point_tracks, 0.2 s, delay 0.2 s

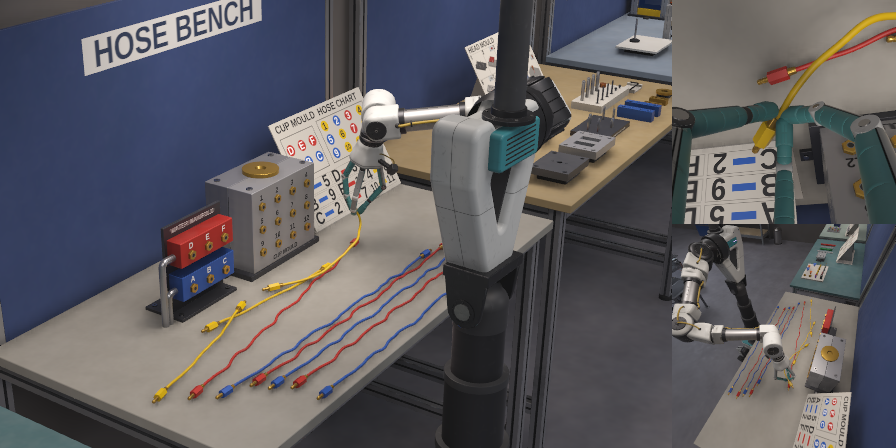R 46 -34 2704, -18 80 57, -95 1 -31, 0, tips 0 -12 198, 2 1 199, -3 2 196. Base. Camera 1159, 0 -92 -40
0: (363.2, 169.2, 2.636)
1: (357.5, 209.4, 2.707)
2: (349.9, 209.4, 2.701)
3: (0.000, -0.012, 0.198)
4: (0.002, 0.001, 0.199)
5: (-0.003, 0.002, 0.196)
base: (0.000, 0.000, 0.000)

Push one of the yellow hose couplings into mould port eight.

0: (365.5, 168.0, 2.585)
1: (365.7, 207.5, 2.673)
2: (337.2, 211.8, 2.620)
3: (0.000, 0.027, 0.179)
4: (-0.046, -0.027, 0.164)
5: (0.037, -0.021, 0.169)
